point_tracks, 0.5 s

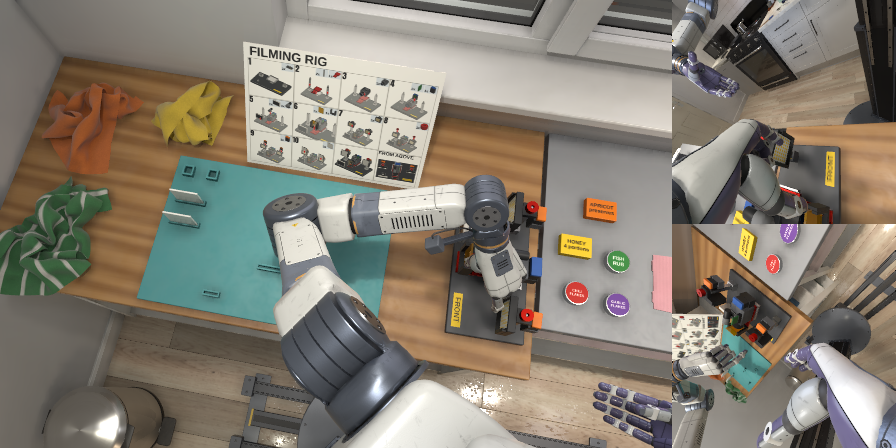R 458 281 812, -94 -33 7, 4 8 100, 96, tips 15 -12 123, 21 106 124, 4 106 125, -13 107 122, -28 104 102. L 281 118 974, 4 29 96, -45 -85 28, 54, tips 15 1 124, 15 -94 125, 7 -44 74, -10 -40 66, -21 -39 59. Base. Camera 1139, 0 -31 -95
0: (695.6, 425.6, 0.803)
1: (641.5, 409.4, 0.754)
2: (603.7, 390.0, 0.869)
3: (0.015, -0.012, 0.123)
4: (0.021, 0.106, 0.124)
5: (0.004, 0.106, 0.125)
6: (-0.013, 0.107, 0.122)
7: (-0.028, 0.104, 0.102)
10: (498.4, 272.3, 0.859)
11: (471.3, 267.6, 0.984)
12: (491.9, 301.9, 0.963)
13: (0.015, 0.001, 0.124)
14: (0.015, -0.094, 0.125)
15: (0.007, -0.044, 0.074)
16: (-0.010, -0.040, 0.066)
17: (-0.021, -0.039, 0.059)
base: (0.000, 0.000, 0.000)

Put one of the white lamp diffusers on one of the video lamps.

0: (695.6, 425.6, 0.804)
1: (641.5, 409.5, 0.754)
2: (603.8, 390.0, 0.869)
10: (463.0, 256.4, 0.872)
11: (434.2, 258.2, 0.994)
12: (465.0, 282.4, 0.979)
13: (0.015, 0.000, 0.124)
14: (0.016, -0.094, 0.125)
16: (-0.010, -0.040, 0.065)
